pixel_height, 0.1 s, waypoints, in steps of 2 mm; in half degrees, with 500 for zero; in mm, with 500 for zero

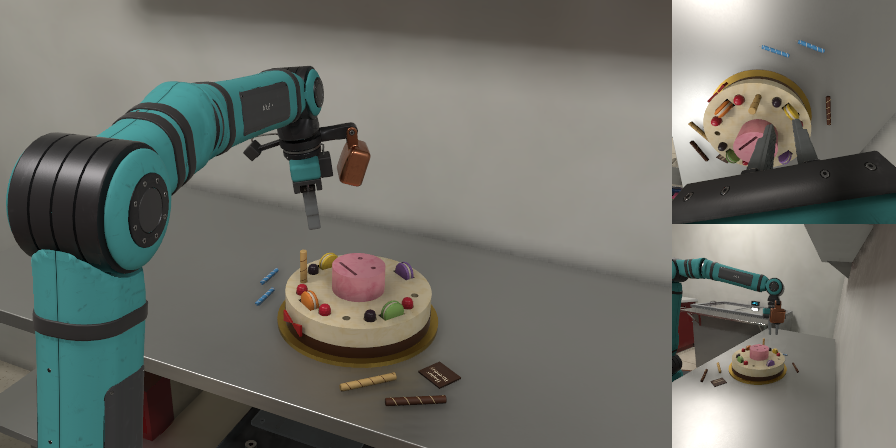R -34 525 1141, 14 99 2, -8 -1 100, 24. Camera 1489, 0 43 91, 100 -1 0

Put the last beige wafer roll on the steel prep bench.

R306228480499500515500
